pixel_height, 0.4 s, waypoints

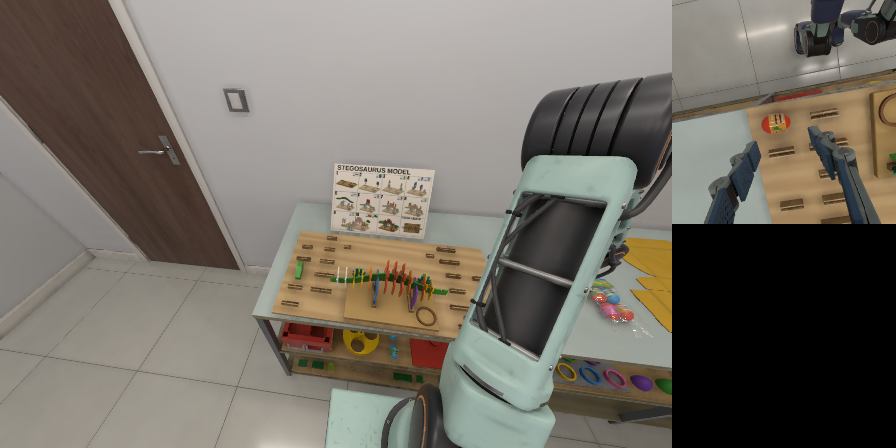R 493 606 287, 0 100 0, -100 0 5, 68. Base. Camera 735, 0 68 73, 100 0 0

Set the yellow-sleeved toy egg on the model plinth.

R514317105500509500500 B500500500
